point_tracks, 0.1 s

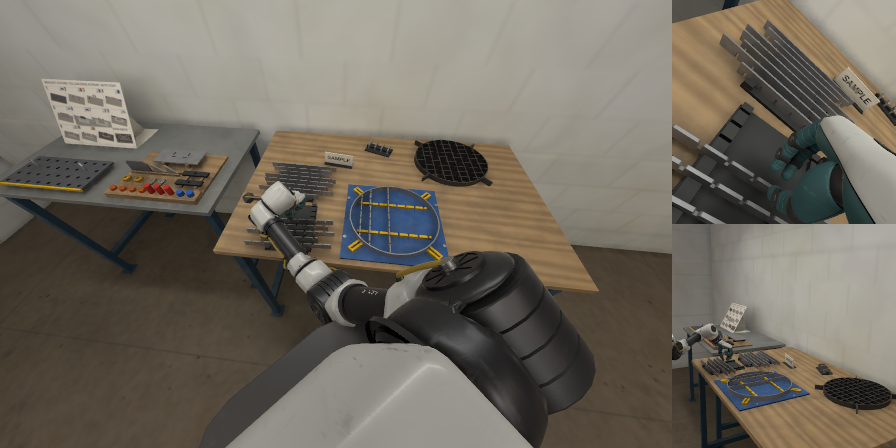R -165 -36 836, -1 61 79, 5 -79 61, 12, tips 15 34 124, 24 61 126, 7 60 125, -10 40 66, -21 39 59. Base. Head -38 52. Camera 698, 0 -61 -79
0: (285.3, 189.8, 0.741)
1: (290.0, 216.6, 0.826)
2: (291.5, 210.1, 0.846)
3: (0.015, 0.034, 0.124)
4: (0.024, 0.061, 0.126)
5: (0.007, 0.060, 0.125)
6: (-0.010, 0.040, 0.066)
7: (-0.021, 0.039, 0.059)
base: (0.000, 0.000, 0.000)
head: (-0.664, 0.908)

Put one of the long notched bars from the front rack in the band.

0: (285.5, 190.6, 0.745)
1: (290.2, 217.2, 0.830)
2: (291.7, 210.7, 0.849)
4: (0.024, 0.060, 0.126)
